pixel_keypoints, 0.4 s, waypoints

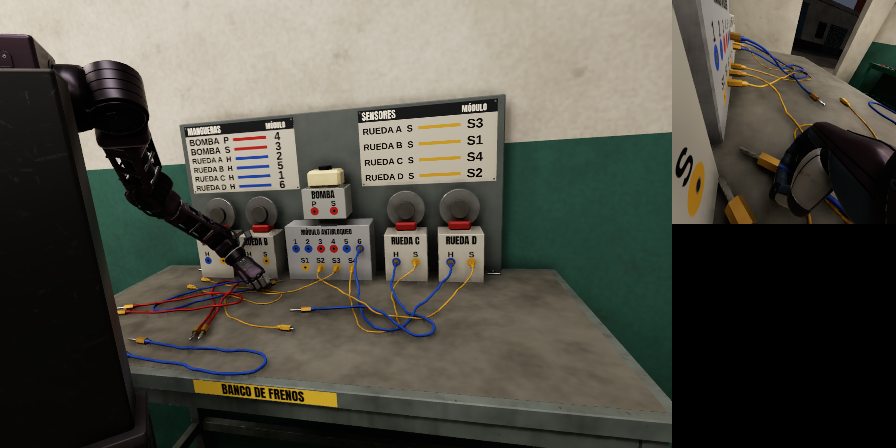R -207 189 1136, 38 78 50, 63 18 -75, 0, tips 15 29 90, 16 47 91, 5 37 58, -8 34 52, -17 33 47. Base. Camera 423, -7 -97 -22

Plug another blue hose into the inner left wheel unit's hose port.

R411549500430592497431593503t500505498i501495498m500500497r500500497l500500498 B500500500
